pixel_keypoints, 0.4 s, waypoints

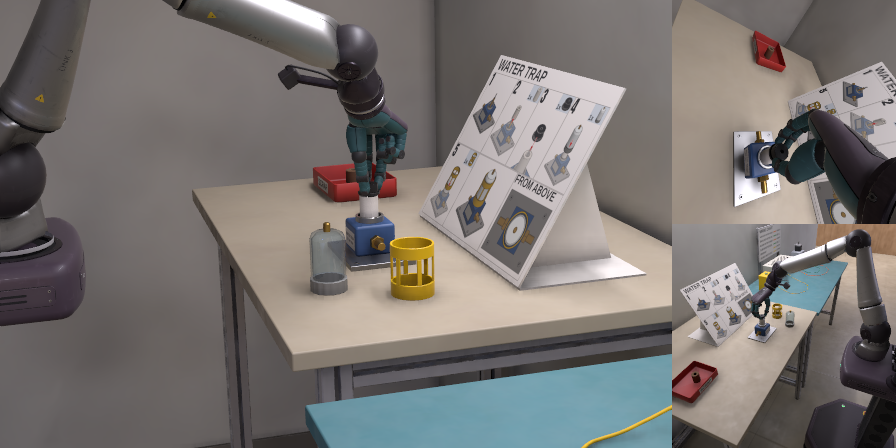R 49 -62 1671, 3 96 26, 34 -26 91, 20, tips 15 28 124, 25 62 125, 6 64 126, -10 43 56, -22 42 51. Base. Camera 494, -3 -96 -26

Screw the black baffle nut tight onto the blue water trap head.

R529318500524439506536435494t506529488i497486495m499483492r500500500l500500500 B500500500
